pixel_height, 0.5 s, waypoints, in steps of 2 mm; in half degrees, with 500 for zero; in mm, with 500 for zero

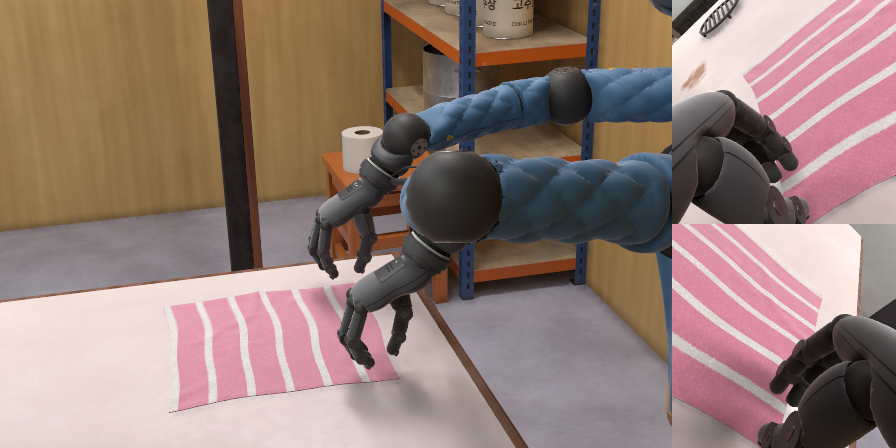R -14 656 1436, -1 100 0, -98 0 -19, 25, tips 17 25 124, 25 67 125, 6 67 125, -14 67 121. L 27 661 1186, -1 100 0, 98 1 20, 23, tips 17 -27 124, 25 -66 124, 6 -67 124, -14 -66 121. Camera 1472, -2 38 93, 100 4 0

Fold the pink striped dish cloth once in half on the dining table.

R343275399500499500498t500502499i500499499m500500500r500500500 L380355399499500500500t500501500i500500500m500500500r500500500
